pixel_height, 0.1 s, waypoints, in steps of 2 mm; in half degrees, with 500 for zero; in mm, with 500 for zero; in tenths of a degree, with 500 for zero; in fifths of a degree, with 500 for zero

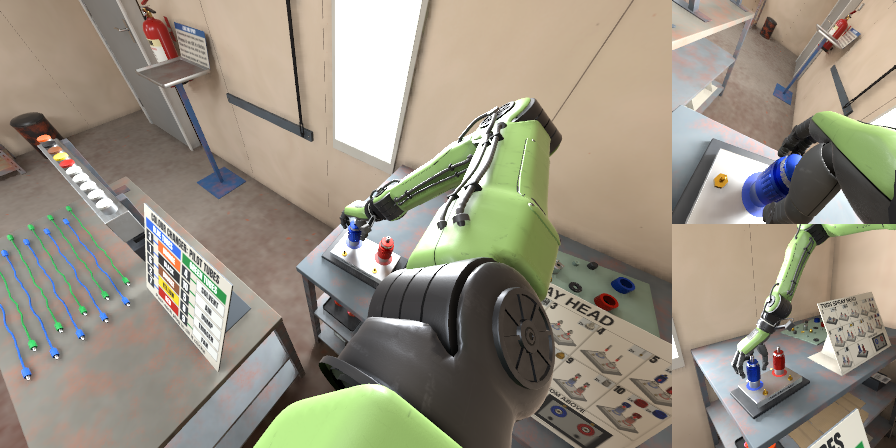R 59 651 518, 2 100 1, -65 1 76, 57, tips 14 10 124, 24 83 126, 6 83 125, -10 40 66. Base. Head -52 50. Camera 1587, 0 77 64, 100 0 0

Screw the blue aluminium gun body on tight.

R354229469498470503501t500500500i500500500m500500500r500500500 B500500500 E501501
